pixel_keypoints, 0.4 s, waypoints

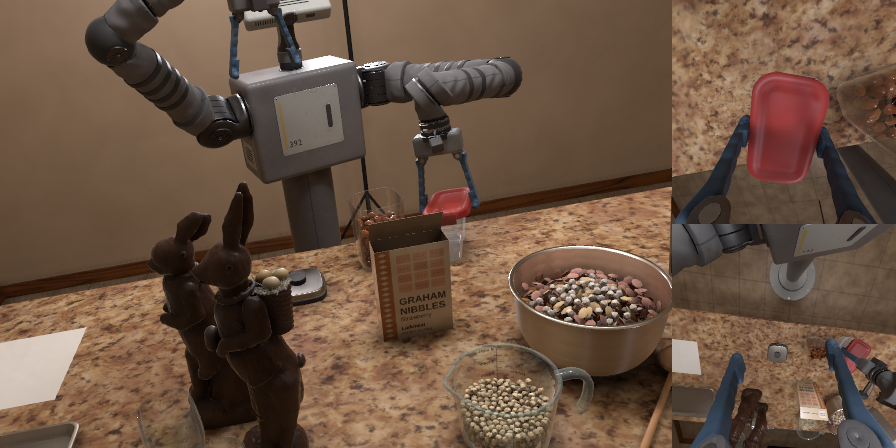R -151 -336 1239, 13 89 43, 90 -28 32, 124. L 249 -43 1275, 23 92 30, -92 10 38, 98. Camera 645, -13 -89 -43

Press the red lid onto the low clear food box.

R418177500 L591392504577476499626464509
